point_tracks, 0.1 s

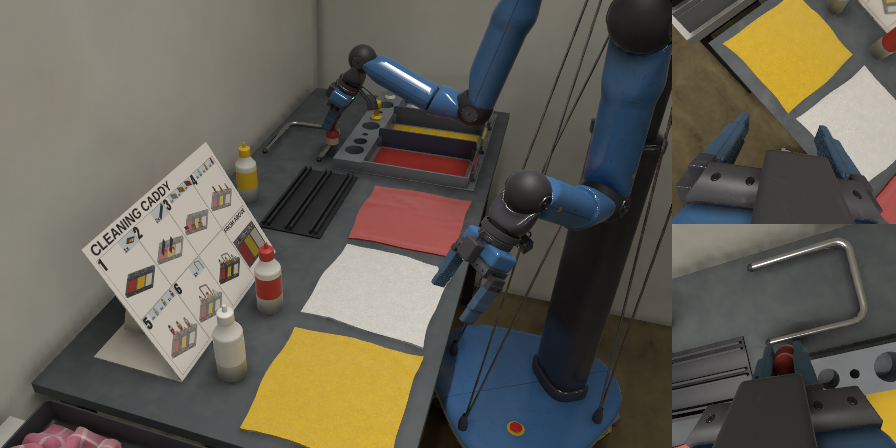R -18 -289 1821, -40 66 63, 38 -51 77, 27. L 208 129 1114, -47 81 34, -34 -53 78, 94. Base. Camera 1708, 0 -83 -56
0: (345.8, 89.0, 1.744)
1: (325.6, 125.6, 1.803)
2: (332.0, 119.3, 1.839)
10: (491.9, 241.6, 1.072)
11: (438.7, 277.1, 1.158)
12: (470.0, 317.2, 1.069)
base: (0.000, 0.000, 0.000)

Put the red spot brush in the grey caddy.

0: (359.1, 87.0, 1.756)
1: (340.8, 121.0, 1.828)
2: (343.9, 118.3, 1.843)
10: (492.0, 241.6, 1.072)
11: (438.7, 277.1, 1.158)
12: (470.1, 317.2, 1.069)
